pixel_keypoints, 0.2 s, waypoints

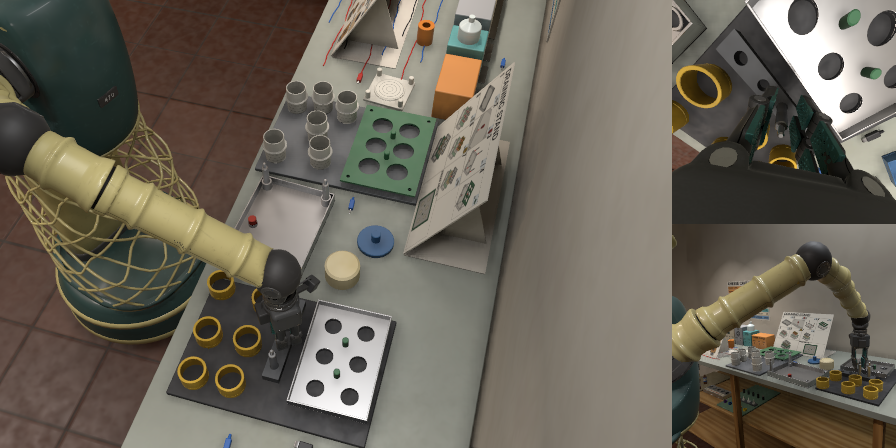R -102 223 1402, 1 58 82, 35 76 -54, 28. Camera 1354, -1 -58 -82

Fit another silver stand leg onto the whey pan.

R445619500448655495451668505
